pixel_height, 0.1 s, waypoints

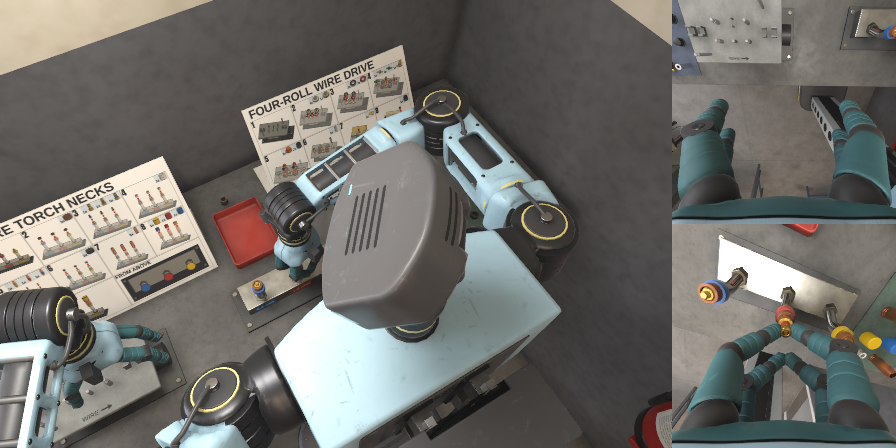R -90 916 434, 0 100 0, 65 0 76, 4, tips 19 -8 130, 19 12 130, -19 7 130, -19 -4 130. L -345 746 187, 0 100 0, 87 0 49, 112, tips 19 66 131, 19 -66 131, -19 -66 131, -19 66 131. Base. Camera 1079, -2 86 50, 100 2 0

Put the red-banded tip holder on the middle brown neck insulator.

R298266162500535501496t500507497i500483492m500485491r500516491 L115367333500500500500 B500500500
